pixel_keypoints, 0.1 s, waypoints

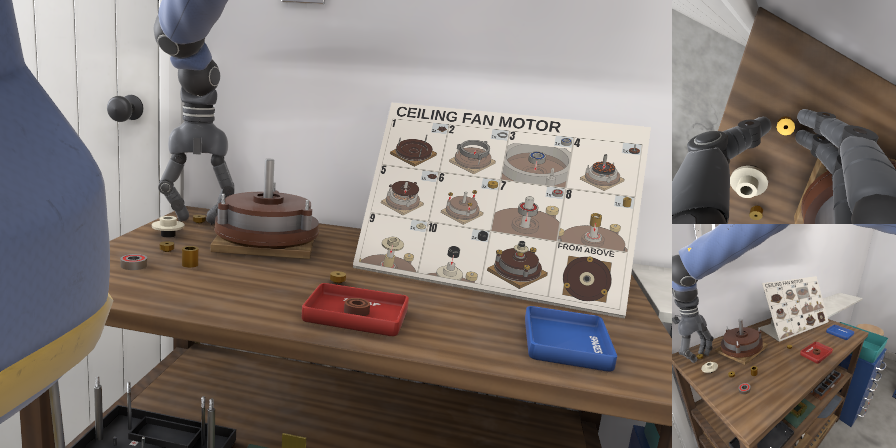R -273 -25 1268, -6 96 26, 99 2 16, 33, tips 0 -29 177, 15 27 178, -15 27 178. Base. Camera 350, 7 -96 -26

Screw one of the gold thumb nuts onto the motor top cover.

R363389500349478500374479499t500500500i500500500m500500500 B500501500
